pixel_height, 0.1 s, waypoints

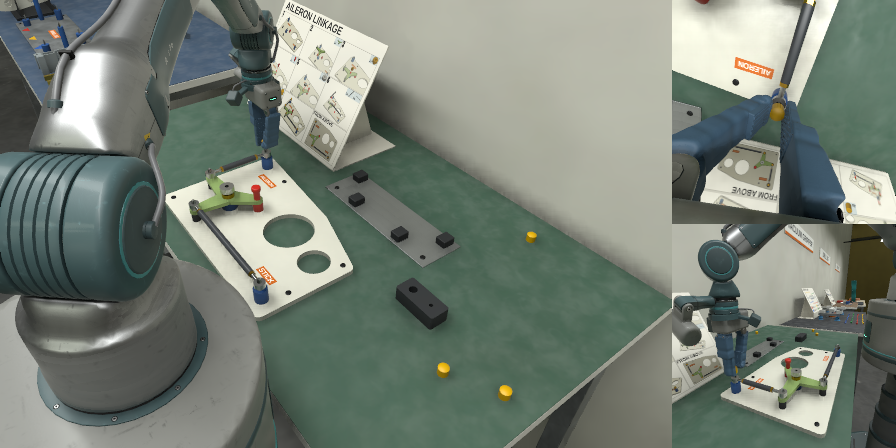R -167 611 1042, 0 100 0, -59 0 81, 16. Base. Camera 684, 0 64 77, 100 1 0

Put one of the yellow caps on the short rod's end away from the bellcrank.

R262142066500500500484 B500499500
